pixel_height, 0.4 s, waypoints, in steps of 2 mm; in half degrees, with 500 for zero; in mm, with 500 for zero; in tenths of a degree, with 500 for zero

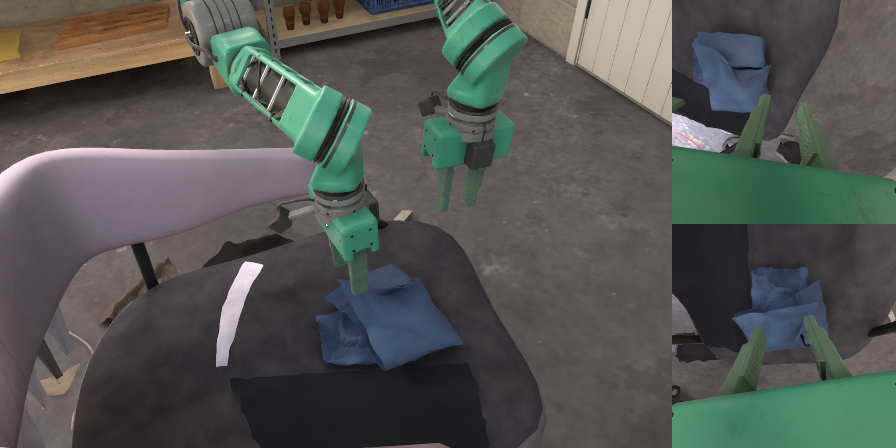R -18 583 562, 4 100 2, -41 -1 91, 50. L 140 542 656, -8 100 -3, 94 8 32, 34. Base. Camera 1171, -4 65 76, 100 7 0

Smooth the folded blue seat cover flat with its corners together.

R366294271499501500500 L460200316498500506500 B500500500
